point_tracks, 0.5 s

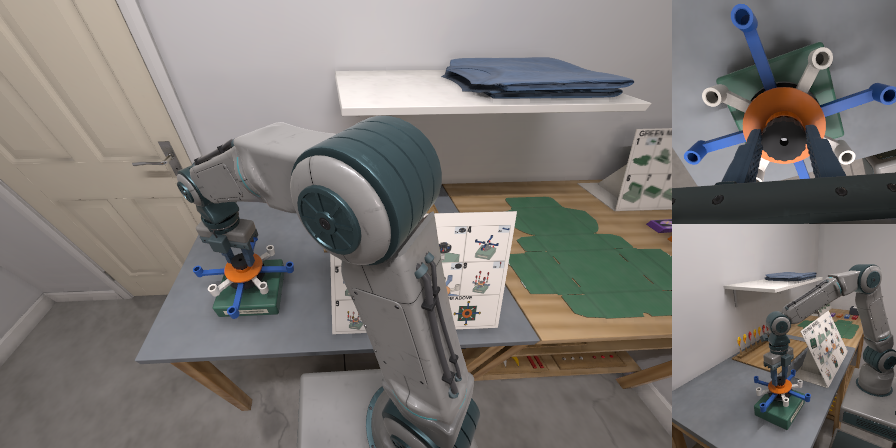R -234 86 586, 0 72 70, 98 13 -14, 43. Base. Camera 616, 0 -72 -69
0: (223.4, 222.8, 0.503)
1: (227.6, 256.2, 0.591)
2: (251.3, 260.0, 0.582)
base: (0.000, 0.000, 0.000)

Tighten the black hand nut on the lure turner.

0: (223.7, 223.3, 0.501)
1: (238.8, 250.5, 0.602)
2: (240.3, 266.8, 0.567)
